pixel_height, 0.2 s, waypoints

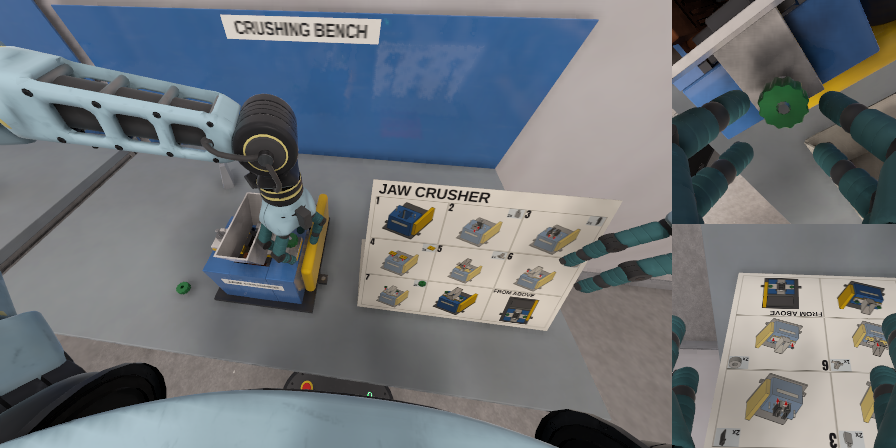R 387 273 123, 0 100 0, -100 0 9, 112, tips 19 -66 131, 19 66 131, -19 66 131, -19 -66 131. L -76 360 230, 0 100 0, 66 0 75, 40, tips 19 28 131, 19 -28 131, -19 -28 131, -19 28 131. Camera 543, 0 79 61, 100 0 0

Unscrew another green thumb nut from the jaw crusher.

R632274271t500500500i500500500m500500500r500500500 L295243181500509500501t500500500i500500500m500500500r500500500
